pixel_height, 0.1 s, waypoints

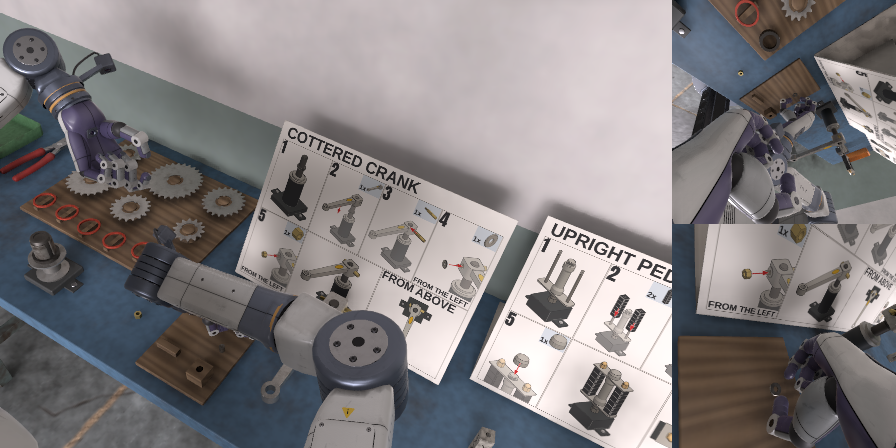R -90 759 509, 0 100 0, 93 0 37, 11, tips 17 28 106, 18 65 108, 6 43 74, -10 40 66, -21 39 60. L -224 505 607, 88 0 -47, 8 -99 15, 14, tips 17 -27 107, 17 -67 108, 6 -43 75, -10 -40 66, -21 -40 59. Base. Camera 775, 7 70 71, 99 -10 0

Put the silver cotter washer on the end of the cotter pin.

R236329006500500501499t500500500i499500499m500500500r500500499l500500499 L149167269500500500501t500500500m500500500r500500500l499500500 B500500501
